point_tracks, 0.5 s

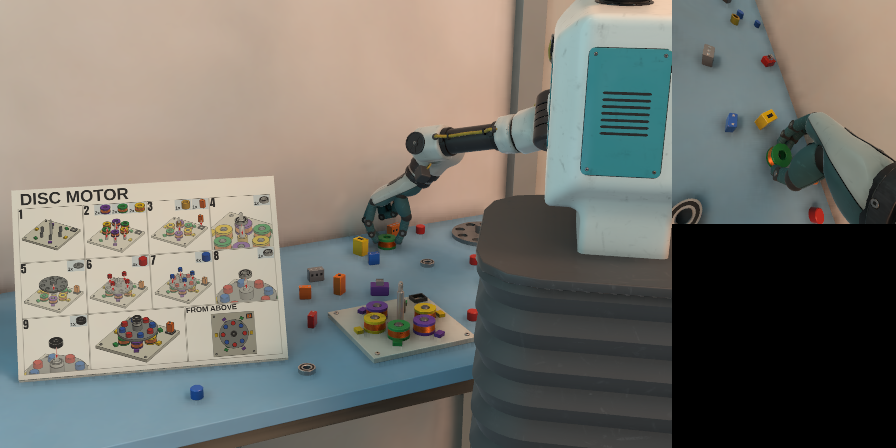R 106 26 2098, 0 94 35, -96 -10 27, 30, tips 15 25 124, 24 69 125, 6 70 125, -9 40 59, -21 40 54. Base. Camera 781, -1 -94 -35
0: (388.0, 180.1, 2.056)
1: (398.7, 237.0, 2.091)
2: (375.1, 234.5, 2.105)
3: (0.015, 0.025, 0.124)
4: (0.024, 0.069, 0.125)
5: (0.006, 0.070, 0.125)
6: (-0.009, 0.040, 0.059)
7: (-0.021, 0.040, 0.054)
base: (0.000, 0.000, 0.000)

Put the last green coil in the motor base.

0: (380.9, 155.0, 1.999)
1: (388.5, 213.5, 2.037)
2: (371.3, 211.8, 2.046)
3: (0.016, 0.040, 0.121)
4: (0.023, 0.062, 0.123)
5: (0.006, 0.062, 0.123)
6: (-0.010, 0.041, 0.057)
7: (-0.021, 0.041, 0.051)
